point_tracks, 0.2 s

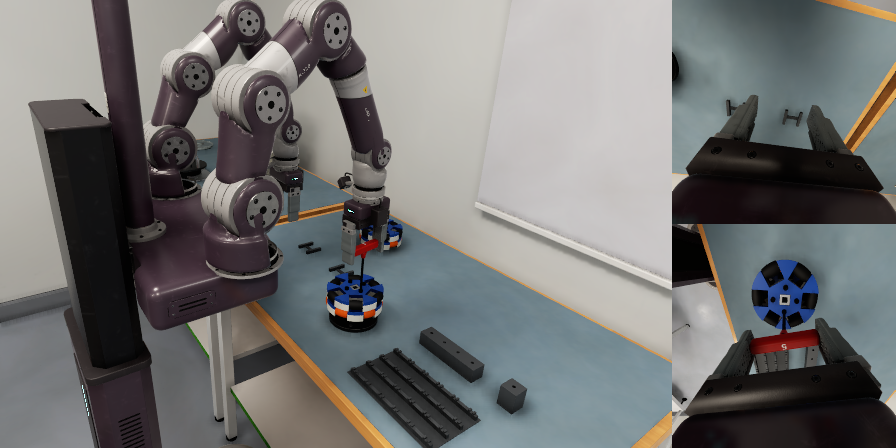R 60 60 1050, -5 91 41, 72 -25 64, 83. L -136 -33 1300, -5 91 41, -57 -36 74, 70. Base. Camera 669, 4 -91 -41
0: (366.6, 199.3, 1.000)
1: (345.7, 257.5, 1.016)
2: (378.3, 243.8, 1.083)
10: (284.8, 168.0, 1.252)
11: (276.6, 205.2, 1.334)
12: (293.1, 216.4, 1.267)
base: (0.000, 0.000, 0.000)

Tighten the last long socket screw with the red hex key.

0: (366.6, 200.0, 1.002)
1: (346.9, 257.3, 1.021)
2: (376.9, 245.3, 1.080)
10: (284.8, 168.0, 1.252)
11: (276.6, 205.1, 1.334)
12: (293.1, 216.4, 1.268)
